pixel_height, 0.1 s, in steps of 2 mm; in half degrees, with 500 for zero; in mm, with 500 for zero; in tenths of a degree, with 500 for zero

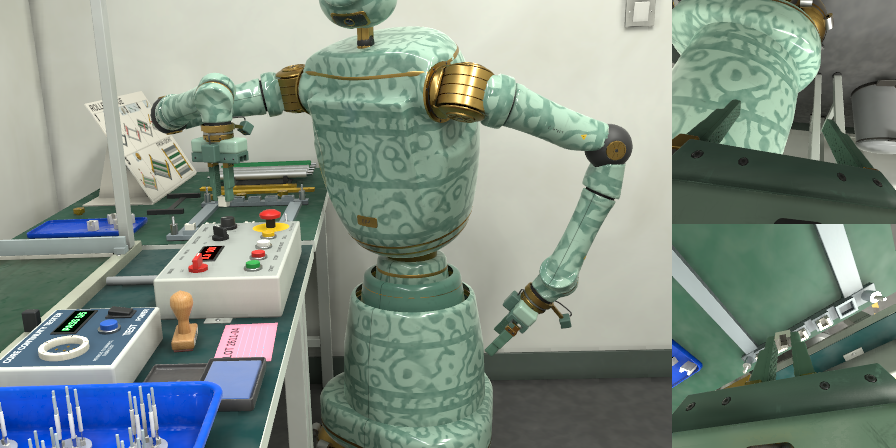R -254 317 1496, -1 100 1, 92 1 -39, 19. L 334 680 1513, -59 78 24, -37 1 -93, 110. Base. Camera 1165, -1 25 97, 100 4 0

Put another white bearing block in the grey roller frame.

R246195424499479499491 L495338242 B500500500
